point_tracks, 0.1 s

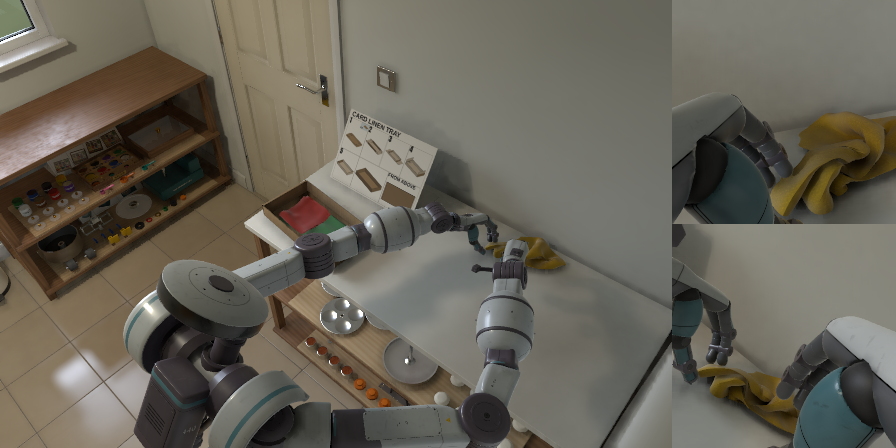R 566 131 1769, 23 42 88, 42 -86 30, 50, tips 21 23 153, 30 93 155, 6 93 154. L 537 71 1953, 51 75 42, -65 66 -38, 44, tips 21 -26 153, 30 -90 154, 6 -90 155. Base. Camera 2293, -6 -71 -71
0: (512.8, 249.8, 1.664)
1: (507.4, 273.3, 1.759)
2: (514.5, 254.2, 1.780)
3: (0.021, 0.023, 0.153)
4: (0.030, 0.093, 0.155)
5: (0.006, 0.093, 0.154)
10: (472.7, 217.4, 1.902)
11: (481.3, 248.9, 1.941)
12: (491.2, 236.9, 1.965)
13: (0.021, -0.026, 0.153)
14: (0.030, -0.090, 0.154)
15: (0.006, -0.090, 0.155)
base: (0.000, 0.000, 0.000)

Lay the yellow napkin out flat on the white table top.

0: (512.9, 249.8, 1.664)
1: (507.5, 273.3, 1.759)
2: (514.5, 254.3, 1.779)
5: (0.006, 0.092, 0.154)
10: (474.1, 218.6, 1.903)
11: (482.1, 249.8, 1.944)
12: (491.8, 238.5, 1.966)
13: (0.021, -0.028, 0.153)
14: (0.030, -0.089, 0.154)
15: (0.006, -0.089, 0.155)
